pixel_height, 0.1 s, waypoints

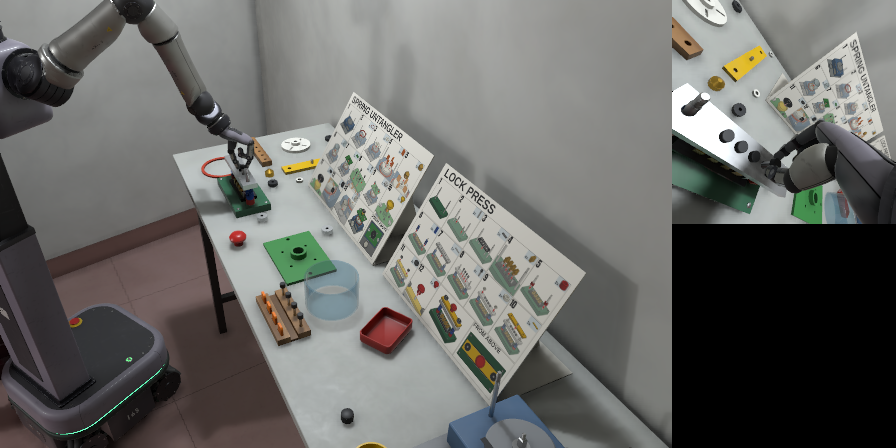R -267 768 1410, -1 98 -19, 99 3 15, 4, tips 13 26 104, 14 49 105, 6 37 56, -8 35 50. Base. Camera 887, -1 57 82, 100 2 0

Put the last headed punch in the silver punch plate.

R242166114501499499496t500505499i501494498m500499500r500499501 B500500500
